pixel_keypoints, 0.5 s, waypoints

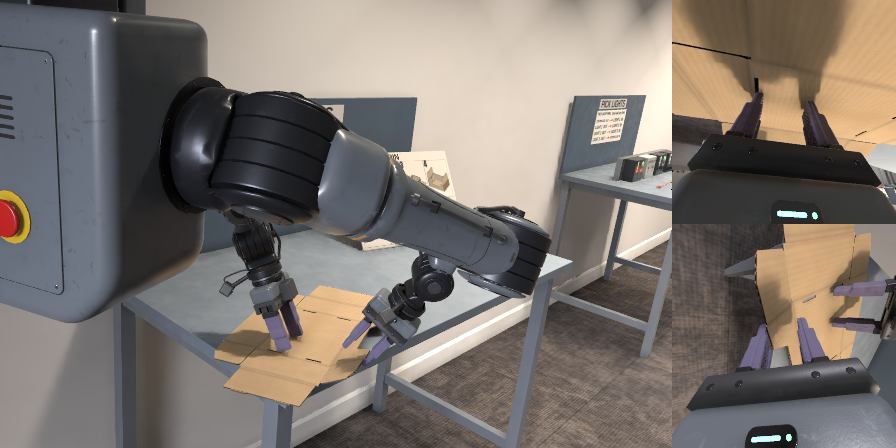R 44 237 1168, -60 69 39, -73 -68 6, 38. L -94 227 1235, 32 93 15, 30 -25 92, 56. Base. Camera 1449, 9 -95 -29

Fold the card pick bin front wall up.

R538588503507664503488635503 L432590501458662499446683503 B500500500
